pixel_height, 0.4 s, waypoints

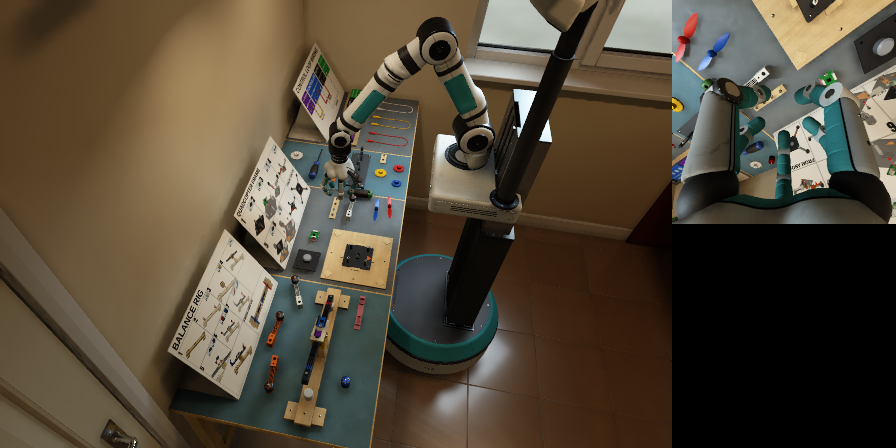R 22 1187 1193, 0 100 0, -98 0 20, 54, tips 0 -38 147, 32 -10 147, 20 27 147, -20 28 147, -32 -10 147. Base. Camera 1378, 1 76 65, 100 -1 0

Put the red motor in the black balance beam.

R336172189501500500489t500506499i493503498m495494498r504493498l507502498 B500500500
